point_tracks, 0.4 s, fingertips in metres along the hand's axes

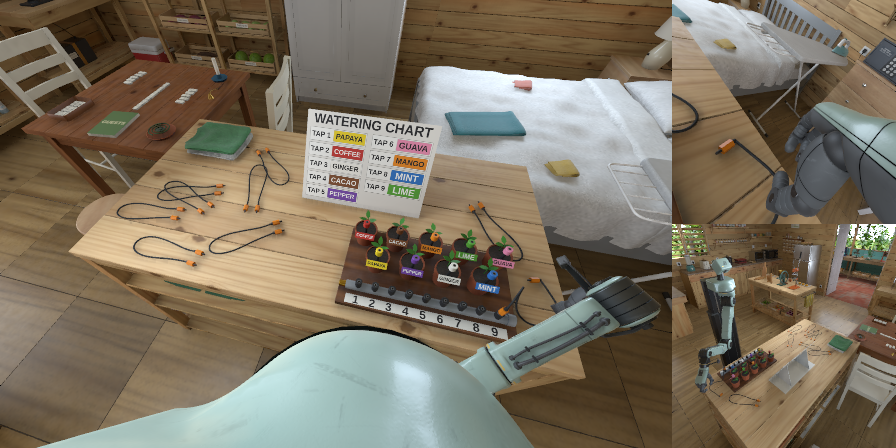R 597 206 690, -3 50 86, 96 -22 16, 19, tips 22 29 129, 23 82 130, 8 53 89, -13 48 80. Base. Camera 1548, 0 -61 -79
0: (610.7, 289.8, 0.586)
1: (561.7, 305.3, 0.687)
2: (574.3, 301.3, 0.693)
3 thumb: (0.022, 0.029, 0.129)
4 index: (0.023, 0.082, 0.130)
5 middle: (0.008, 0.053, 0.089)
6 ring: (-0.013, 0.048, 0.080)
base: (0.000, 0.000, 0.000)

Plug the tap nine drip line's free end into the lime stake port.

0: (604.8, 281.0, 0.598)
1: (558.0, 297.9, 0.698)
2: (567.1, 292.6, 0.706)
3 thumb: (0.022, 0.030, 0.129)
4 index: (0.023, 0.079, 0.130)
5 middle: (0.007, 0.053, 0.089)
6 ring: (-0.014, 0.048, 0.080)
